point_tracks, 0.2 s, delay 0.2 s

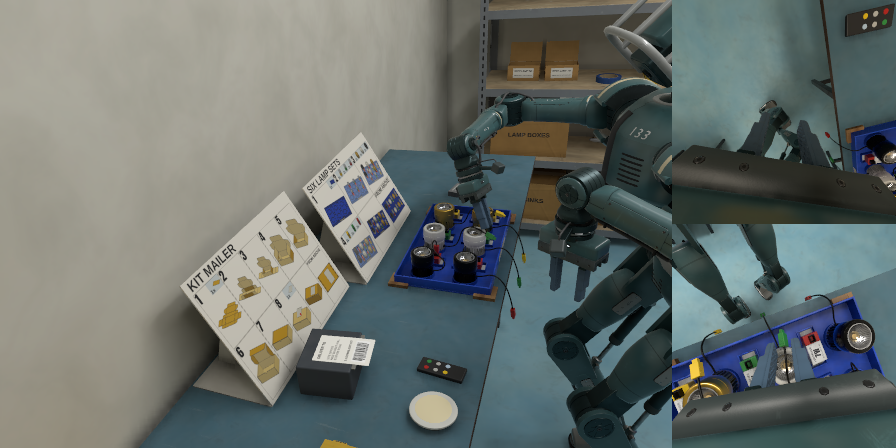R 394 -3 1417, 33 94 10, -54 27 -80, 21. L 436 122 1016, 10 88 47, -60 -32 73, 39. Base. Camera 1605, -10 -88 -47
0: (471.0, 178.6, 1.405)
1: (487.4, 219.8, 1.433)
2: (482.5, 224.0, 1.401)
10: (573.4, 232.3, 0.960)
11: (552.4, 281.5, 1.038)
12: (581.1, 294.3, 0.995)
base: (0.000, 0.000, 0.000)

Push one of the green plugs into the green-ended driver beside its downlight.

0: (471.1, 179.7, 1.407)
1: (487.8, 220.8, 1.434)
2: (482.8, 225.0, 1.402)
10: (573.2, 232.2, 0.960)
11: (552.2, 281.4, 1.038)
12: (581.0, 294.2, 0.995)
